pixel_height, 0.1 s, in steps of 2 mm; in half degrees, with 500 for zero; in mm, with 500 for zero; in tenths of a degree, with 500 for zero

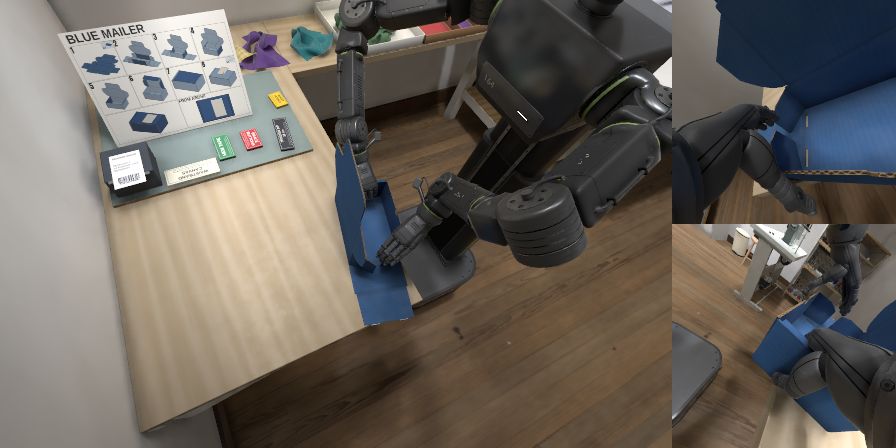R 171 798 553, 14 99 1, 37 -4 -93, 3, tips 15 33 102, 18 50 105, 4 48 103, -10 50 101, -24 47 92. L 225 749 360, -6 100 -5, 76 8 64, 81, tips 13 21 97, 17 -100 98, 3 -100 99, -10 -100 96, -24 -97 79. Base. Camera 1597, 8 87 48, 100 -9 0

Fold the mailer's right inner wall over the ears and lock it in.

R367193398501499499497t502524487i498481492m500494498r500499500l500499500 L399241437500518500500t500500500i500500500m500500500r500500500l500500500 B500500500
